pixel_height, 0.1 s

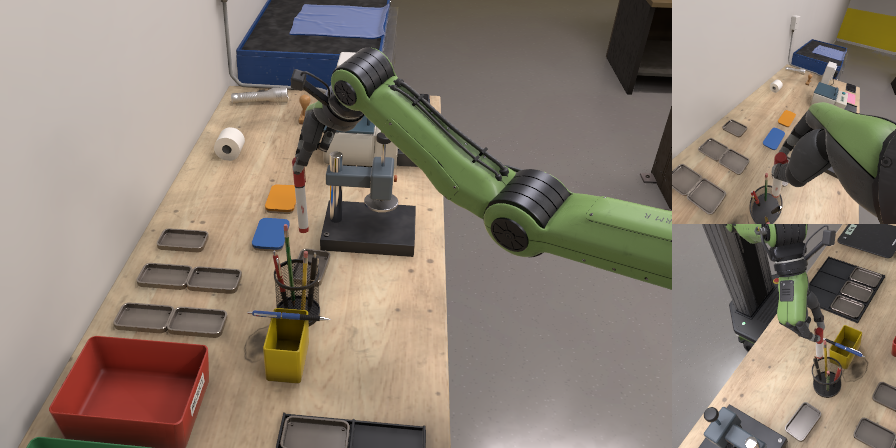R -57 557 965, -40 91 -9, -3 8 100, 5, tips 16 32 124, 16 60 125, 7 45 62, -10 43 55. Camera 869, 0 58 82, 100 0 0

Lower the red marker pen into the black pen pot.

R299159314494512505495t502518494i503484494m500500500r500499501
